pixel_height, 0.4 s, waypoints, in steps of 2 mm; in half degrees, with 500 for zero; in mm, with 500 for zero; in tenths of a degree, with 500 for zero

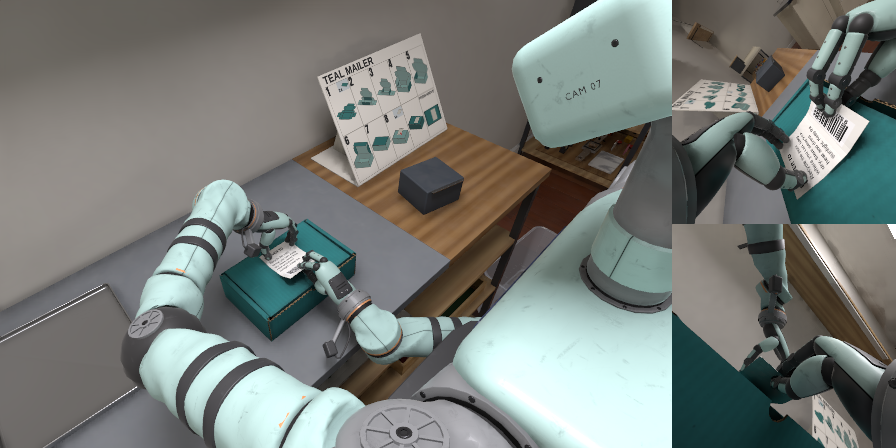R -63 628 549, -62 38 69, -23 -92 31, 0, tips 13 35 104, 18 41 105, 4 43 104. L -117 637 607, -1 100 5, -71 3 -71, 44, tips 13 -12 105, 17 -68 106, 4 -68 105. Base. Camera 1575, 0 68 73, 100 0 0

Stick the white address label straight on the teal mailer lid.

R303266473500498500500t505522490i498482490m500491494 L278248467500500500499t500500500i500500500m500500500 B501500500
